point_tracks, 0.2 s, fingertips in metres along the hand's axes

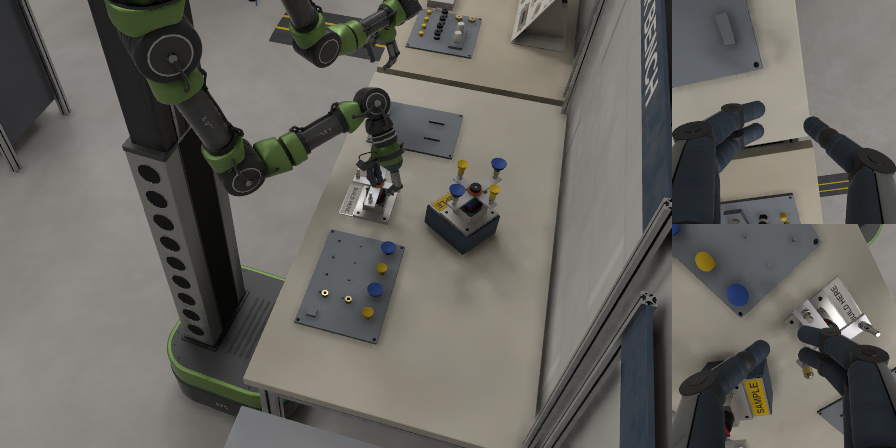R 120 -98 1645, -3 62 78, -61 -63 48, 26, tips 0 -22 145, 12 21 146, -12 21 147. L 142 -525 2082, -1 65 76, -84 -42 34, 36, tips 0 27 145, 12 -26 147, -12 -26 146. Base. Camera 1374, 1 -65 -76
0: (386.2, 151.2, 1.551)
1: (387.8, 190.1, 1.634)
2: (376.2, 179.3, 1.656)
3 thumb: (0.000, -0.022, 0.145)
4 index: (0.012, 0.021, 0.146)
5 middle: (-0.012, 0.021, 0.147)
10: (381.7, 27.4, 1.991)
11: (371.6, 57.2, 2.092)
12: (386.6, 63.1, 2.073)
13 thumb: (0.000, 0.027, 0.145)
14 index: (0.012, -0.026, 0.147)
15 middle: (-0.012, -0.026, 0.146)
base: (0.000, 0.000, 0.000)

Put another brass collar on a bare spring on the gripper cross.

0: (370.9, 172.5, 1.526)
1: (374.0, 210.9, 1.609)
2: (361.8, 200.1, 1.630)
4 index: (0.012, 0.021, 0.147)
10: (381.7, 28.7, 1.995)
11: (371.8, 58.3, 2.096)
12: (386.7, 64.2, 2.077)
